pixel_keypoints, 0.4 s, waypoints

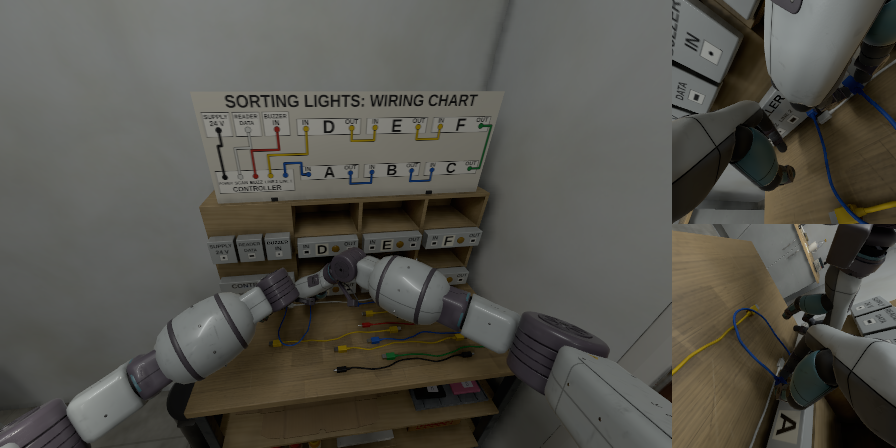R -89 258 849, -7 55 83, -99 6 -12, 2, tips 22 43 153, 24 75 155, 9 56 79. L -239 282 801, -38 81 44, 27 55 -79, 14, tips 21 -34 153, 23 -82 155, 9 -54 92. Base. Head 0 29. Camera 695, 0 -88 -48

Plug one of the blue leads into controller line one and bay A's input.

R472593504475610503471609504t501511497i501490497m500500500 L437590501427633506427623496t500500500i500500500m500500500 B500500500
